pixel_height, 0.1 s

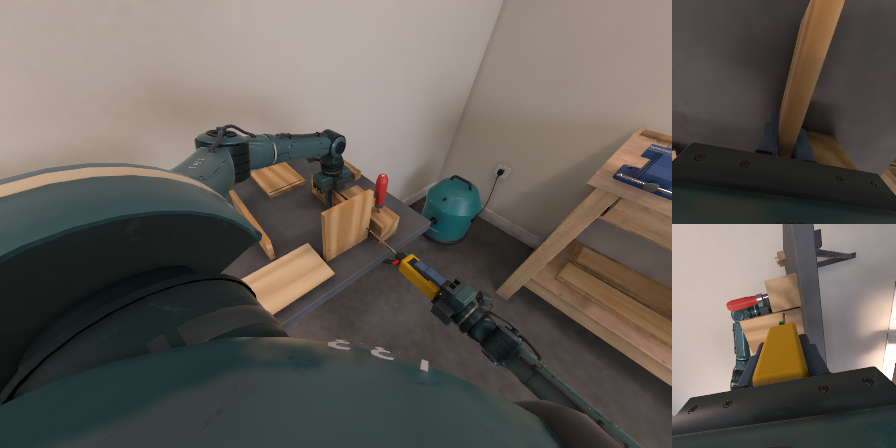R 200 499 321, -60 0 80, 0 100 0, 42. L -13 517 606, -1 100 1, 80 0 60, 15. Base. Head 43 46. Camera 545, 0 72 70, 100 0 0

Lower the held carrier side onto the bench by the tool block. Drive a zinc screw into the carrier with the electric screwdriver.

R416271046500500500490 L331204016499500500485 B500500500
